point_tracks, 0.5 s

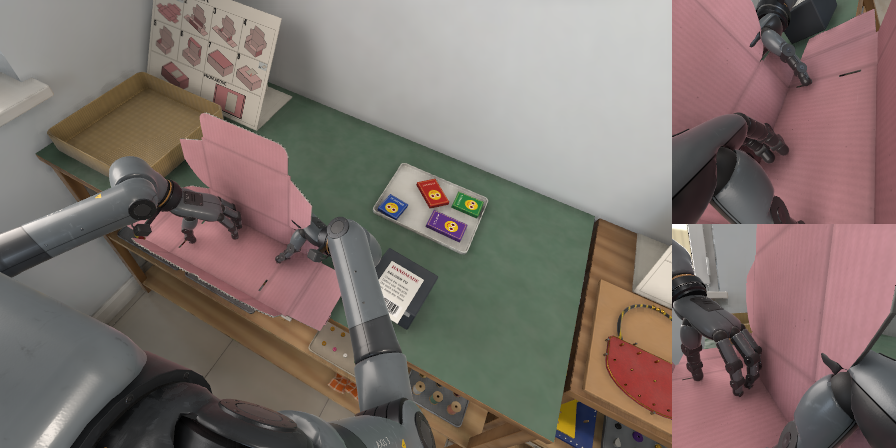R -138 29 876, -75 39 54, -28 -92 28, 80, tips 16 -3 123, 28 96 125, 6 91 124, -16 87 121. L -282 24 890, -5 57 82, -97 18 -18, 79, tips 17 0 123, 28 -94 125, 6 -98 124, -17 -94 122. Base. Camera 773, 7 -58 -81
0: (312.0, 214.6, 0.812)
1: (279.4, 256.9, 0.863)
2: (268.8, 215.9, 0.890)
3: (0.016, -0.003, 0.123)
4: (0.028, 0.096, 0.125)
5: (0.006, 0.091, 0.124)
6: (-0.016, 0.087, 0.121)
10: (199.7, 201.1, 0.791)
11: (189.7, 237.6, 0.881)
12: (234.0, 229.6, 0.899)
13: (0.017, 0.000, 0.123)
14: (0.028, -0.094, 0.125)
15: (0.006, -0.098, 0.124)
16: (-0.017, -0.094, 0.122)
base: (0.000, 0.000, 0.000)

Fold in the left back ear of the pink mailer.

0: (304.7, 214.9, 0.812)
1: (270.8, 253.4, 0.864)
2: (262.1, 217.9, 0.886)
3: (0.017, 0.003, 0.124)
4: (0.027, 0.091, 0.125)
6: (-0.017, 0.087, 0.121)
10: (201.6, 203.1, 0.801)
11: (191.3, 239.6, 0.889)
12: (234.0, 232.1, 0.908)
13: (0.018, -0.005, 0.124)
14: (0.028, -0.094, 0.124)
15: (0.006, -0.101, 0.126)
16: (-0.017, -0.100, 0.121)
base: (0.000, 0.000, -0.003)
